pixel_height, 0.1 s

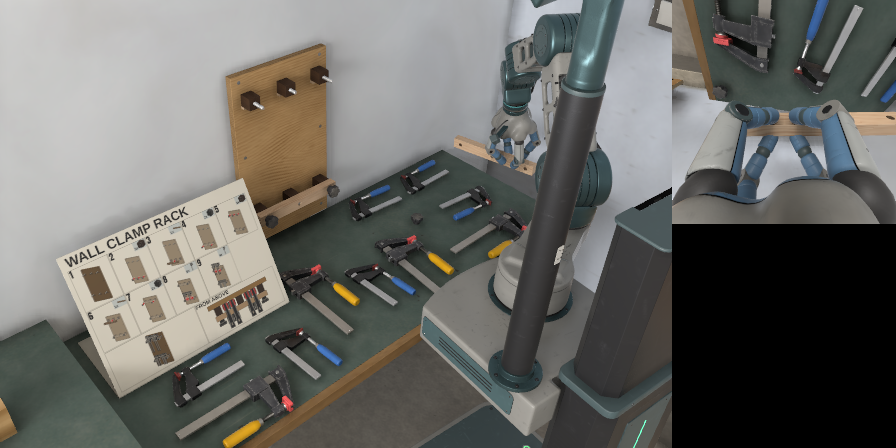R 457 971 1539, 13 98 17, -12 -15 98, 28, tips 0 -22 157, 22 0 156, 0 25 157, -25 0 157. Base. Camera 1119, 0 61 79, 100 0 0

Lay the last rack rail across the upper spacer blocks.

R504149185497488501485t500514494i481500490m500480491r521500490
